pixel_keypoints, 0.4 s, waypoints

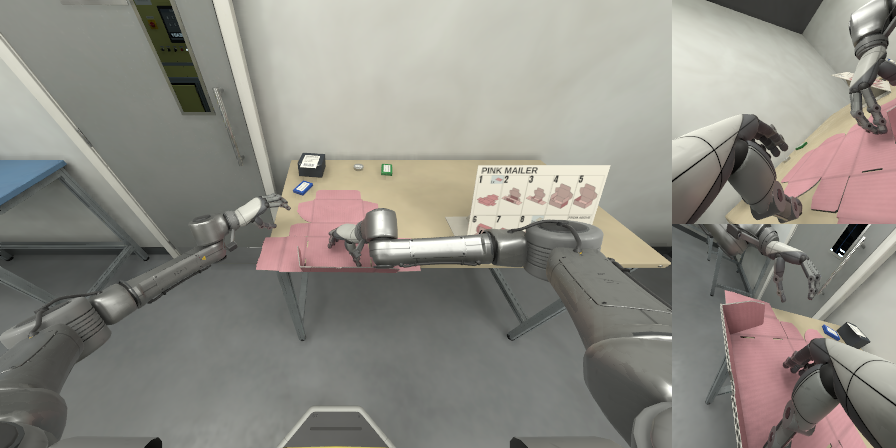R 26 100 752, 0 71 71, -69 -51 51, 104, tips 9 -10 133, 24 111 135, 6 112 135, -11 113 131. L -201 -26 800, 55 18 82, -55 81 19, 69, tips 12 -8 134, 25 -94 135, 7 -94 135, -11 -94 131. Base. Head 0 45. Camera 637, 0 -70 -71

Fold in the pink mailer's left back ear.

R508506500519559503495529496t500500500i500502499r500501500 L428482563448506555459477557t500500500i500500500m500500500r500500500 B500500500
